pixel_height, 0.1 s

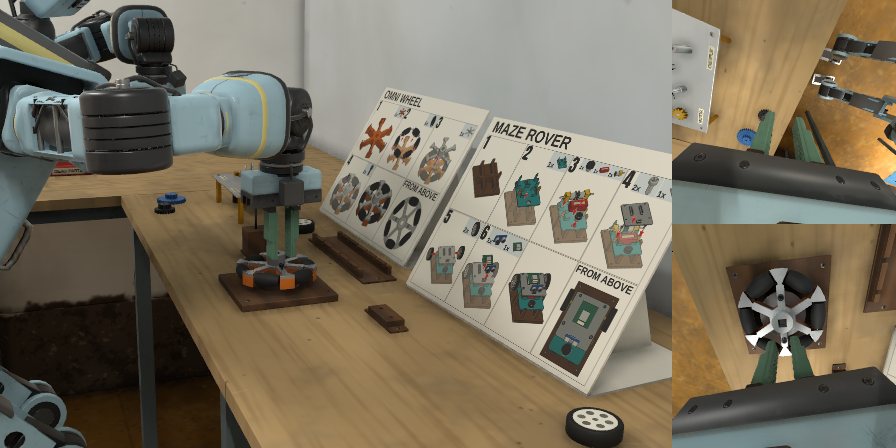R -76 354 1178, 0 100 0, 88 0 48, 19. L -351 268 1612, 0 100 0, -87 0 -49, 26. Base. Camera 430, 0 26 97, 100 -2 0

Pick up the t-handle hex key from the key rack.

R279223113500499500504 L156142162 B500500500
